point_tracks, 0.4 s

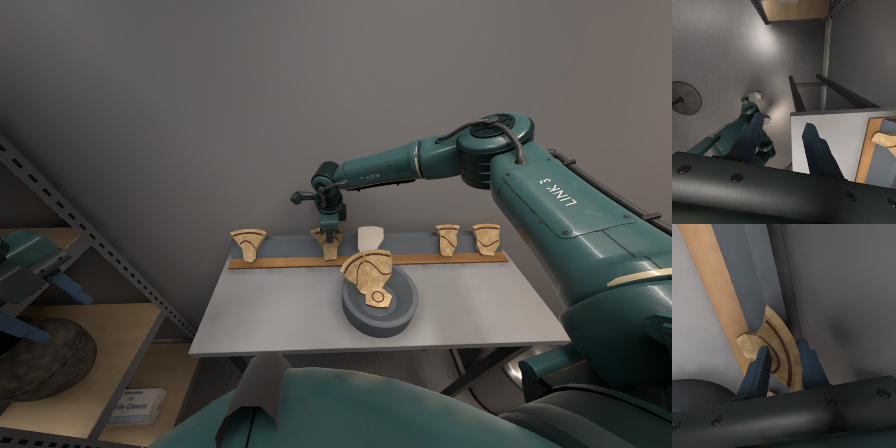R -19 29 663, -1 62 78, -4 -78 62, 32. L -406 134 330, 1 74 67, 25 -65 72, 47. Base. Head -15 42. Camera 532, 0 -74 -67
0: (327.9, 205.2, 0.568)
1: (328.8, 240.2, 0.647)
2: (328.5, 226.0, 0.679)
10: (-30.8, 263.4, 0.249)
11: (83.1, 294.1, 0.354)
12: (31.7, 336.9, 0.306)
base: (0.000, 0.000, 0.000)
head: (-0.264, 0.734)

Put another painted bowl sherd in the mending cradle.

0: (327.6, 204.8, 0.549)
1: (328.5, 235.6, 0.639)
2: (328.4, 229.9, 0.651)
10: (-29.8, 262.9, 0.250)
11: (83.5, 293.7, 0.354)
12: (32.2, 336.3, 0.307)
head: (-0.263, 0.732)
